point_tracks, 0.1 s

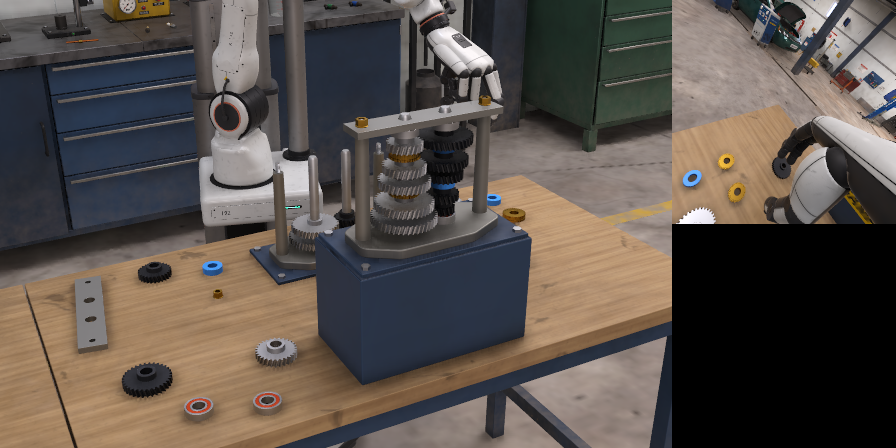R 287 -235 1922, 1 90 43, 76 27 -59, 69, tips 21 22 177, 33 111 178, 9 111 178, -14 58 93, -30 56 84. Base. Camera 1676, -2 -90 -43
0: (470.2, 60.1, 1.870)
1: (450.3, 110.5, 1.948)
2: (484.9, 118.6, 1.895)
3: (0.021, 0.022, 0.177)
4: (0.033, 0.111, 0.178)
5: (0.009, 0.111, 0.178)
6: (-0.014, 0.058, 0.093)
7: (-0.030, 0.056, 0.084)
base: (0.000, 0.000, 0.000)

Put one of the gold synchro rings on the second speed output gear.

0: (476.7, 76.0, 1.893)
1: (457.7, 125.3, 1.971)
2: (491.3, 133.6, 1.916)
3: (0.021, 0.021, 0.177)
4: (0.033, 0.112, 0.178)
5: (0.009, 0.112, 0.178)
